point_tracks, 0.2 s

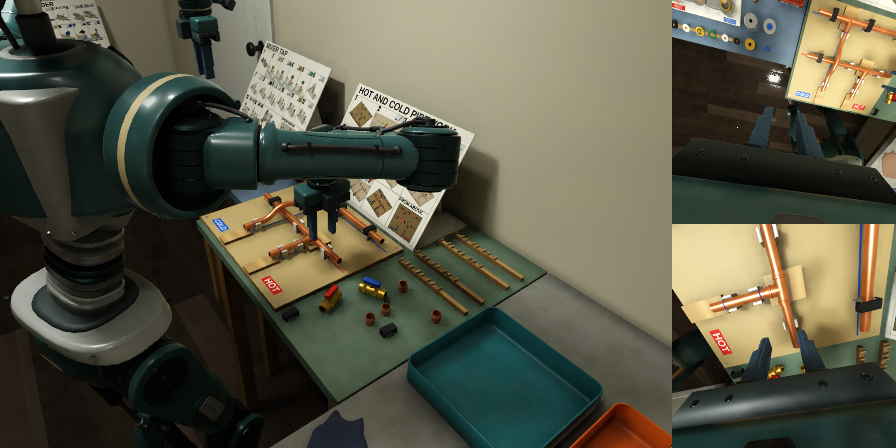R -29 15 1002, -1 81 58, 84 -31 45, 37. L -298 -351 1049, 0 82 58, 57 48 -67, 30. Base. Camera 683, 1 -82 -58
0: (321.2, 182.3, 0.932)
1: (310.5, 234.1, 0.989)
2: (332.6, 225.7, 1.015)
10: (196.1, 13.5, 0.980)
11: (209.3, 72.9, 1.032)
12: (201.0, 67.3, 1.066)
base: (0.000, 0.000, 0.000)

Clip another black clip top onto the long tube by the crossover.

0: (333.1, 194.3, 0.904)
1: (321.3, 246.9, 0.960)
2: (344.0, 238.3, 0.986)
10: (196.1, 13.4, 0.980)
11: (209.3, 72.8, 1.032)
12: (201.0, 67.3, 1.066)
